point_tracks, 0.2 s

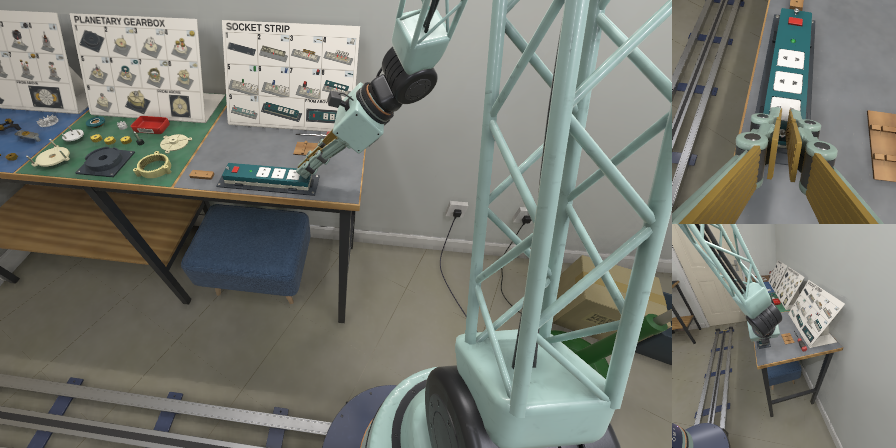R -77 -148 809, -64 43 64, 12 -76 63, 7. Base. Camera 590, 0 -64 -77
0: (335.0, 139.3, 0.733)
1: (304.5, 170.1, 0.801)
2: (306.4, 163.3, 0.818)
base: (0.000, 0.000, 0.000)

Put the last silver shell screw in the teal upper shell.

0: (334.8, 139.5, 0.733)
1: (304.7, 169.3, 0.803)
2: (306.1, 164.3, 0.816)
